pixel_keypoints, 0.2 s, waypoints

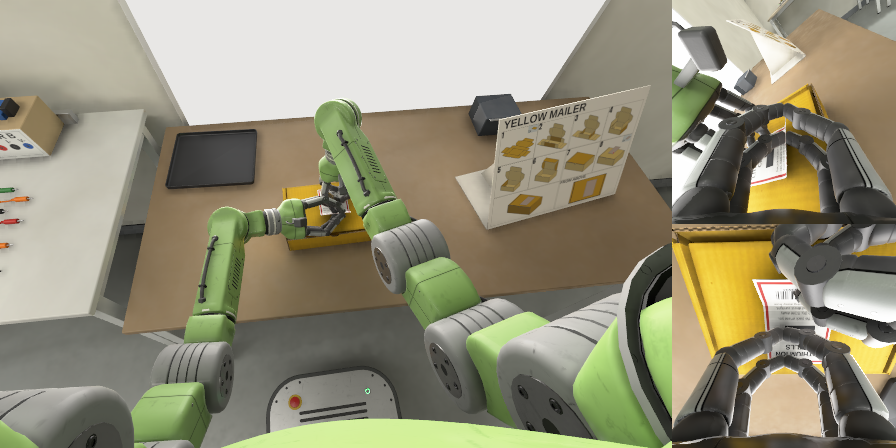R 7 -79 862, 1 49 87, -99 13 -6, 0, tips 19 -6 144, 18 5 144, -18 5 144, -18 -6 144. L 3 -27 800, 90 -14 41, 7 98 16, 0, tips 18 4 145, 18 -5 145, -18 -3 144, -18 7 144. Base. Camera 1536, 0 -50 -87

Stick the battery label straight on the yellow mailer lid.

R502414511505458509498459509t500508497i500488494m500487494r500513494 L454491493501490494500473492t500510501i500492501m500489502r500506502 B500500500
